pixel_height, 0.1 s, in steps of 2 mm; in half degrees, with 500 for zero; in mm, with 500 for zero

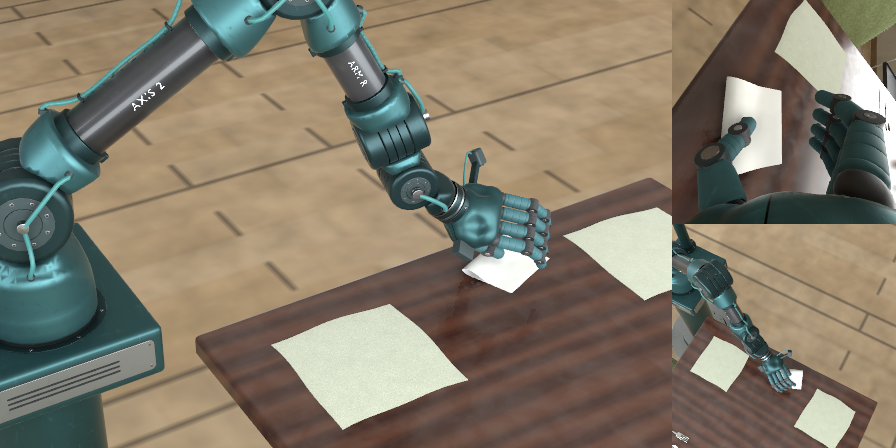R 287 937 1432, 73 64 26, 66 -55 -50, 69, tips 0 -45 144, 35 43 146, 12 43 147, -12 43 147, -35 43 146. Camera 1730, 1 53 85, 100 -1 0

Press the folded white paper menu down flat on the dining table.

R513243396485504487501t500499500i500501500m500501500r500501500l500501500
